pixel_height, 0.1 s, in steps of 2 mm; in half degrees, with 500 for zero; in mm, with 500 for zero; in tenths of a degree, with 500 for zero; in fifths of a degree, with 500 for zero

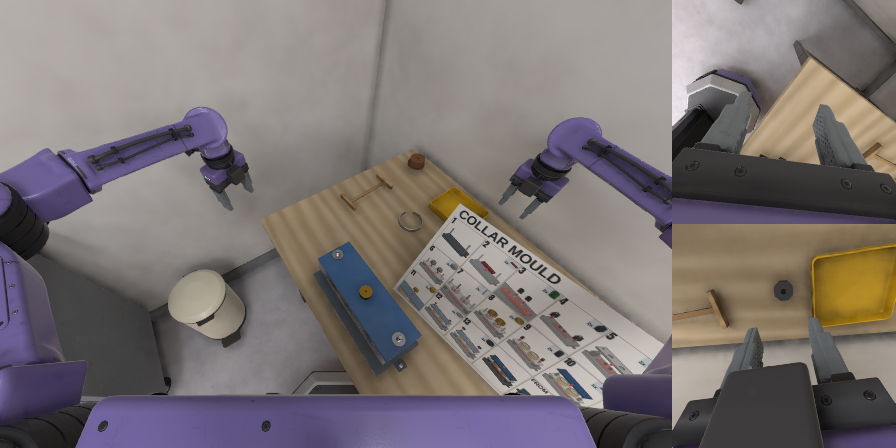R 475 539 436, -1 100 -1, -61 1 79, 50. L -264 530 464, 0 100 0, 55 0 83, 66. Base. Head 0 55. Camera 1513, 0 82 57, 100 0 0

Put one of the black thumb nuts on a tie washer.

R501220454501507499500 L237195491 B500500500
